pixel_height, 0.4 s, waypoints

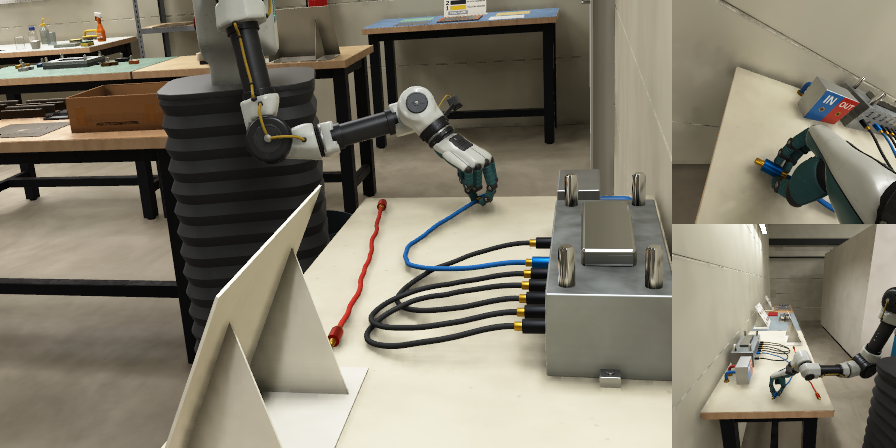R 249 493 1711, 15 99 7, 72 -6 -69, 11, tips 15 31 124, 24 59 126, 6 56 125, -10 41 57, -22 41 52. Base. Camera 521, -3 29 96, 100 9 0

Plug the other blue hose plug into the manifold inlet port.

R472181066504531503489t502525490i498487495m500488494r500502499l500501499 B500500500
